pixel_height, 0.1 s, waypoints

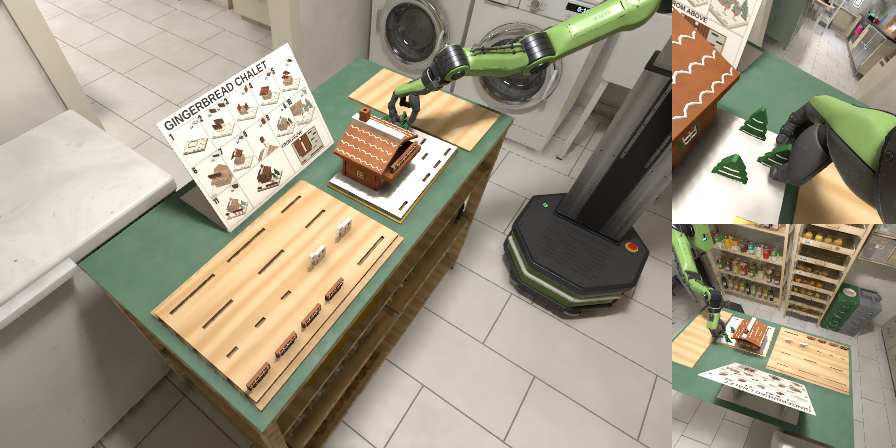R 186 779 1005, -6 99 -15, -77 5 63, 29, tips 15 25 125, 24 69 126, 6 68 125, -10 40 66. Base. Camera 836, -1 78 62, 100 1 0

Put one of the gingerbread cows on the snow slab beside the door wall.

R401118061501499501501t500499500i500500500m500500500r500500500 B500500500
